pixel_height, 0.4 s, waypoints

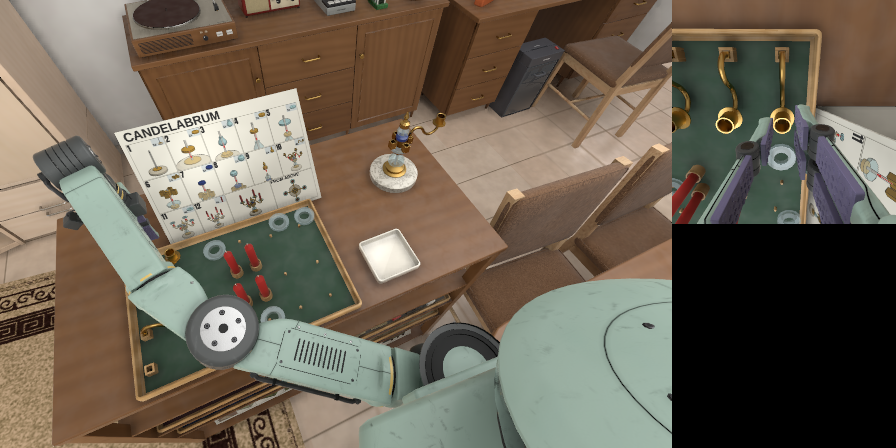R -407 635 368, 1 100 1, -40 0 92, 21. Base. Camera 763, 1 83 55, 100 -2 0

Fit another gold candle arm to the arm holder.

R132255094499500502500 B500500500
